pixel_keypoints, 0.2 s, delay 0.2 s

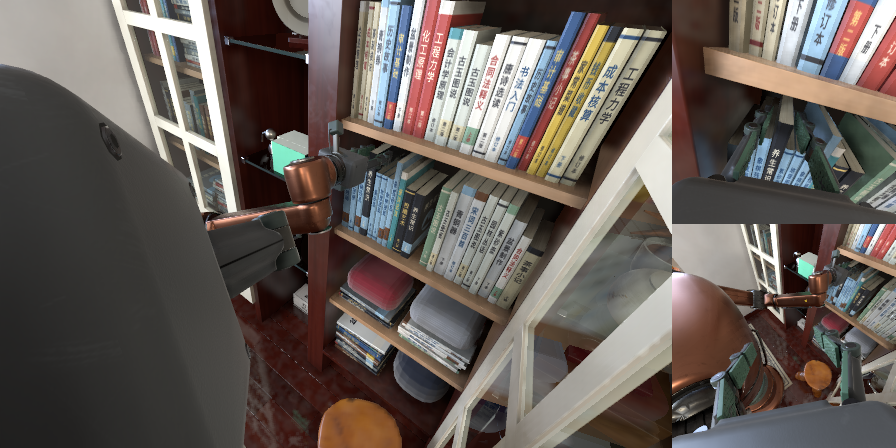R -103 30 193, -23 2 97, 92 -31 23, 100. L 103 -175 778, 59 -34 73, 79 41 -45, 40. Camera 1421, 6 -79 -61

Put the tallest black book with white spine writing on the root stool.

R197660500226623499428523500 L525398546559390541540380540
